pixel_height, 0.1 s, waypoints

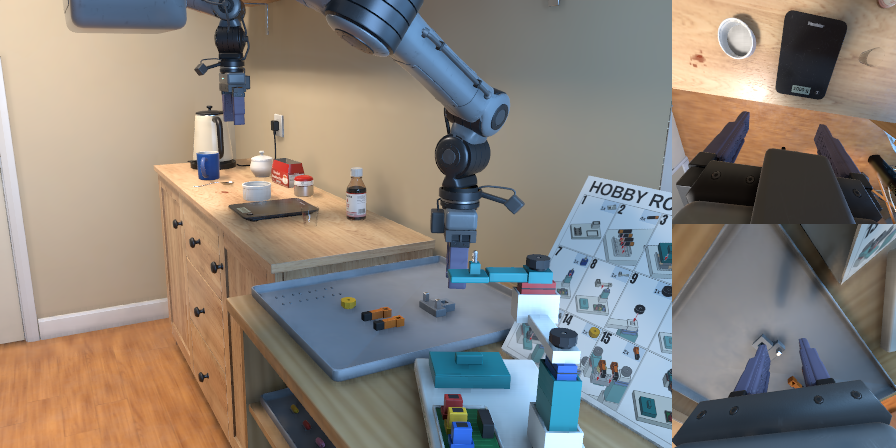R 203 357 983, 0 100 -1, -10 -1 -99, 42. L -279 158 1689, 0 100 0, 42 0 -91, 94. Base. Camera 441, 0 26 97, 100 0 0

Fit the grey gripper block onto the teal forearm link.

R446283052500435499500 L233118282 B500500500
